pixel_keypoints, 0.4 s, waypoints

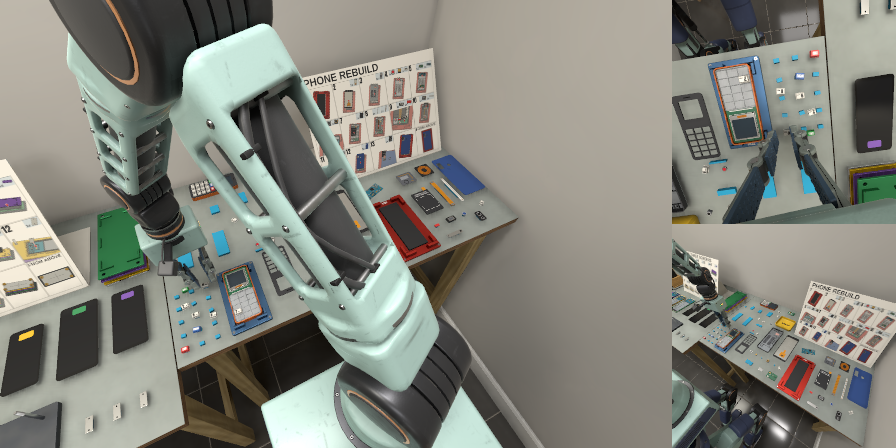R -293 115 680, 0 62 78, -85 41 -33, 22. Base. Camera 660, 0 -62 -78

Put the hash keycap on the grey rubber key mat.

R344532530376571524354582529 B500500500
